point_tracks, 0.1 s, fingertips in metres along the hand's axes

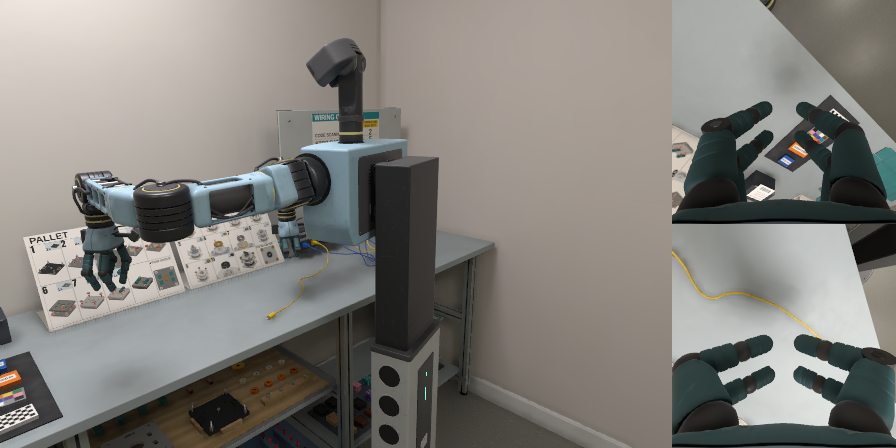R -149 114 1480, 7 96 26, 22 24 -94, 18, tips 19 -17 109, 19 17 109, -19 17 109, -19 -17 109. L -521 132 1026, 1 97 25, -13 25 -96, 24, tips 18 20 131, 19 -20 131, -19 -20 131, -19 20 131. Base. Camera 626, -2 -97 -25
0: (286.6, 222.6, 1.449)
1: (289.5, 255.6, 1.498)
2: (290.9, 259.1, 1.462)
3 thumb: (0.019, -0.017, 0.109)
4 index: (0.019, 0.017, 0.109)
5 middle: (-0.019, 0.017, 0.109)
6 ring: (-0.019, -0.017, 0.109)
10: (101.2, 230.2, 0.996)
11: (102.8, 284.0, 1.005)
12: (114.5, 276.8, 1.047)
13 thumb: (0.018, 0.020, 0.131)
14 index: (0.019, -0.020, 0.131)
15 middle: (-0.019, -0.020, 0.131)
16 ring: (-0.019, 0.020, 0.131)
base: (0.000, 0.000, 0.000)

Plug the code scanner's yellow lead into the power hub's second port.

0: (285.2, 225.5, 1.439)
1: (288.0, 258.7, 1.489)
2: (289.9, 262.2, 1.454)
3 thumb: (0.019, -0.018, 0.109)
5 middle: (-0.019, 0.018, 0.109)
10: (101.1, 230.3, 0.996)
11: (102.6, 284.2, 1.005)
12: (114.5, 276.9, 1.048)
13 thumb: (0.019, 0.020, 0.131)
14 index: (0.019, -0.021, 0.131)
15 middle: (-0.019, -0.021, 0.130)
16 ring: (-0.019, 0.021, 0.131)
